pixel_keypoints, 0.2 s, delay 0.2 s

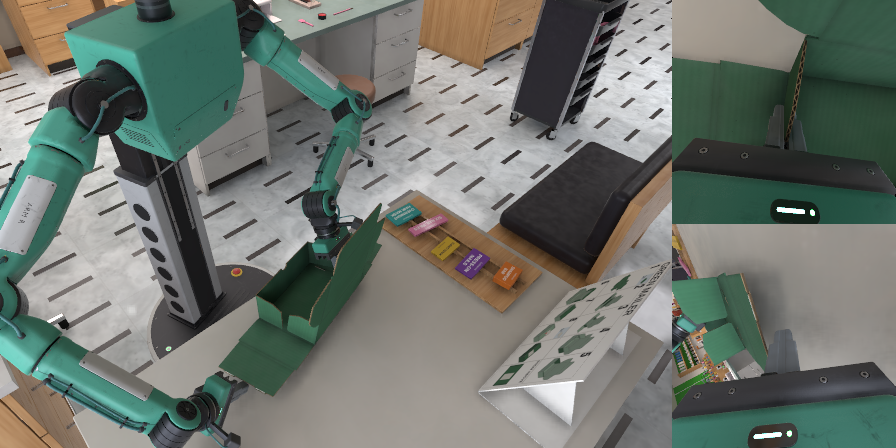R -208 362 1048, 39 0 92, -33 93 14, 0. L 17 132 1311, 29 87 39, -52 49 -71, 2. Base. Camera 1014, 1 -72 -69

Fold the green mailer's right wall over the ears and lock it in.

R386748533421710526419721528 L491519505503576508506571504 B500500499
